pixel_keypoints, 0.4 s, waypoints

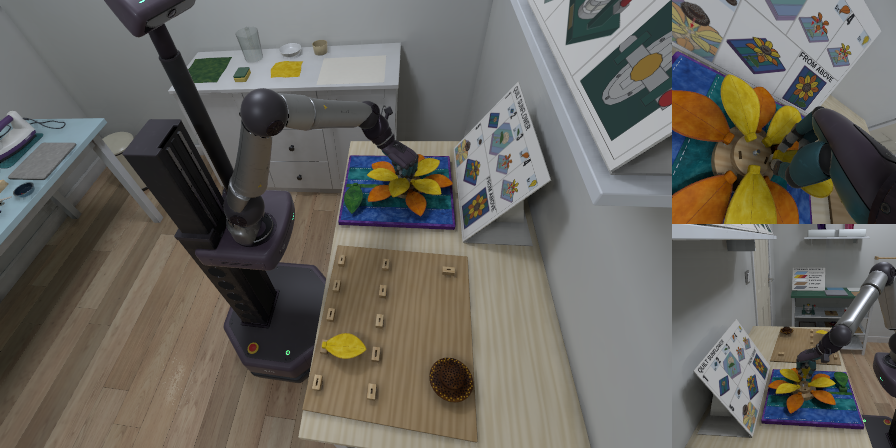R 218 -149 1104, 11 69 72, 89 25 -38, 3, tips 16 34 124, 16 59 125, 7 45 63, -10 43 56, -22 42 51. Base. Camera 883, -11 -62 -78

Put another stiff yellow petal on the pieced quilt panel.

R568381503565428501570431504t501515495i502486495m500500501r501500500l501499501 B500500500
